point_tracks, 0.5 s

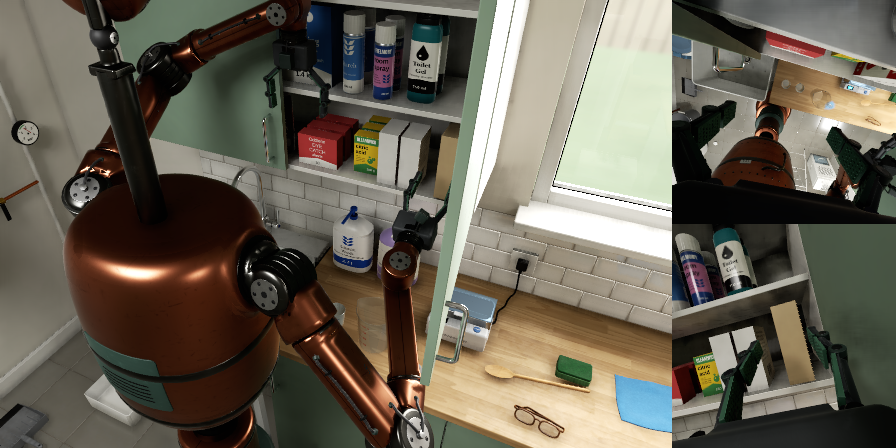R 246 -101 1238, 40 -76 51, 90 25 -34, 76. L -100 -296 1303, 0 80 59, 91 25 -34, 138. Camera 1261, 0 -80 -60
0: (418.3, 218.8, 1.177)
1: (415.1, 178.3, 1.255)
2: (452.5, 186.9, 1.222)
10: (294.5, 65.1, 1.232)
11: (323.9, 115.7, 1.276)
12: (271.1, 105.4, 1.330)

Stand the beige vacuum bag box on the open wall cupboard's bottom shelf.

0: (417.9, 219.3, 1.176)
1: (414.7, 178.6, 1.253)
2: (452.2, 187.2, 1.220)
10: (294.7, 65.0, 1.232)
11: (324.0, 115.6, 1.276)
12: (271.2, 105.3, 1.330)
